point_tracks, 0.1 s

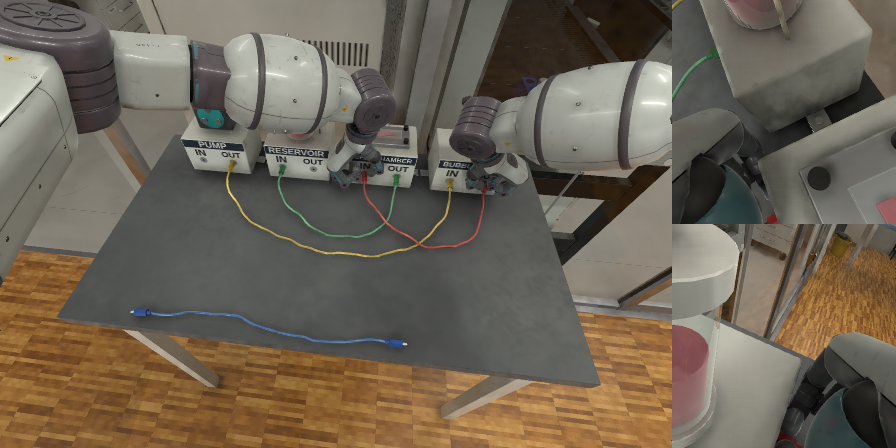R 359 -82 803, -6 41 91, 99 15 0, 0, tips 25 43 134, 27 69 135, 9 56 78. L 71 -113 826, 50 46 73, 86 -25 -43, 13, tips 24 -35 134, 26 -81 136, 9 -55 92. Base. Head 7 53. Camera 628, 0 -60 -80
0: (509.4, 160.3, 0.694)
1: (478.7, 188.6, 0.803)
2: (486.9, 189.8, 0.803)
3: (0.025, 0.043, 0.134)
4: (0.027, 0.069, 0.135)
5: (0.009, 0.056, 0.078)
10: (340.0, 147.8, 0.738)
11: (369.5, 175.9, 0.819)
12: (357.8, 179.9, 0.833)
13: (0.024, -0.035, 0.134)
14: (0.026, -0.081, 0.136)
15: (0.009, -0.055, 0.092)
base: (0.000, 0.000, 0.000)
head: (0.122, 0.926)

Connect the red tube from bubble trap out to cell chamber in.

3: (0.025, 0.042, 0.134)
4: (0.027, 0.070, 0.135)
10: (340.0, 147.8, 0.738)
11: (369.5, 175.8, 0.819)
12: (357.8, 179.9, 0.833)
14: (0.025, -0.081, 0.136)
